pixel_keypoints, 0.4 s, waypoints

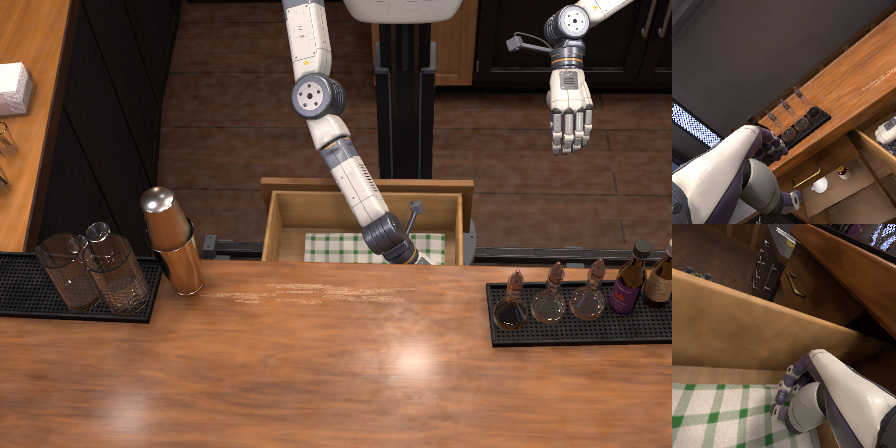R 221 151 1884, 14 52 84, 83 40 -38, 0, tips 15 27 124, 20 37 112, 6 44 74, -10 40 66, -21 39 59. L 437 -165 1673, 5 84 53, 8 -54 84, 52, tips 15 -13 124, 21 -81 125, 4 -81 126, -13 -81 122, -28 -82 109. Base. Camera 2453, -7 -61 -79

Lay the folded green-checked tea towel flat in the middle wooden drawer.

R595557498594597497601602496t500500500i500499499m500500501r500499501l501500501 L724290500716363499721386501t500501500i500500500r500501500l500500500 B500500500
